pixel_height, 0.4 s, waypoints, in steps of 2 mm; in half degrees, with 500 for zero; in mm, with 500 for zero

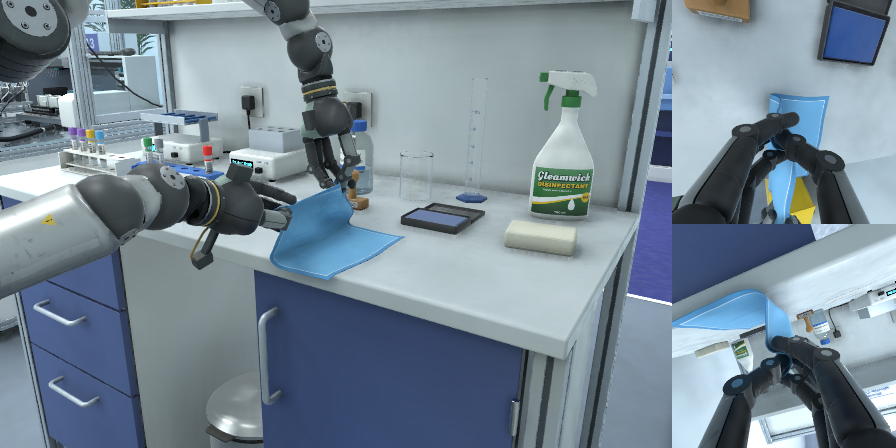R -83 237 786, 53 32 78, -74 -26 61, 0, tips 0 -2 145, 23 -4 144, 0 13 150, -23 -4 144. L 7 230 930, 22 96 -16, 80 -27 -54, 0, tips 0 0 143, 23 7 144, 0 -14 150, -23 4 144. Camera 1176, 0 31 95, 100 0 0

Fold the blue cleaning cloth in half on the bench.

R295222463536520548500t500512494i500500500m500483493r500501500 L355191467503502505500t500491495i500500500m500517494r500500500
